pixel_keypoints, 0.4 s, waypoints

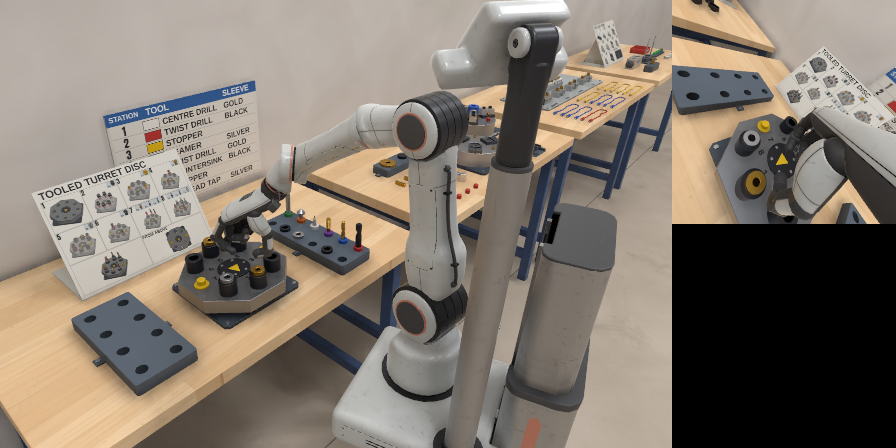R -232 82 1324, 0 87 49, -98 -10 18, 26, tips 24 34 155, 24 99 156, 9 62 102, -14 57 88, -31 56 81. Base. Camera 855, 1 -87 -50

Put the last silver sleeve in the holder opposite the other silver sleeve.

R436454589445513586432511584t500500500i500500500m500500503r500500505l500500503 B500500500
